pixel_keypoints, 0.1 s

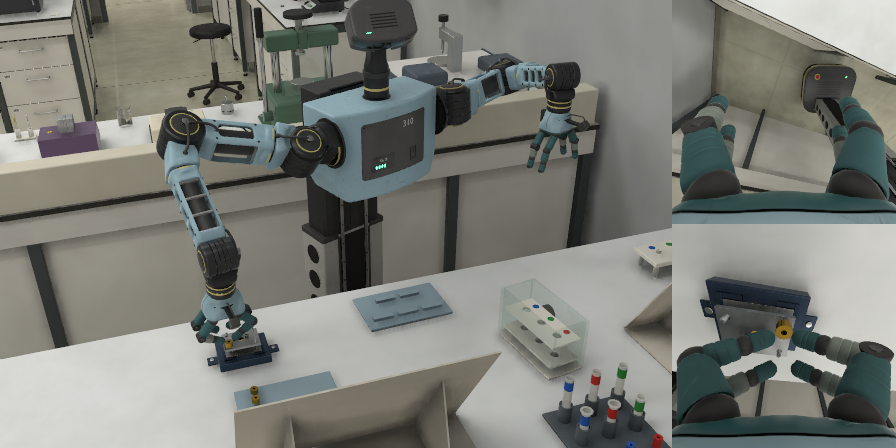R -233 242 1528, -2 81 59, -90 24 -36, 14, tips 19 -15 109, 19 15 109, -19 15 109, -19 -15 109. L 565 -170 1883, 4 88 48, -81 31 -50, 112, tips 19 66 131, 19 -66 131, -19 -66 131, -19 66 131. Base. Camera 988, -4 -88 -48

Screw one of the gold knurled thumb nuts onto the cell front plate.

R385606499388668498381680491i500500500m500500500r500501500 L719336500698411500730391500 B500500500
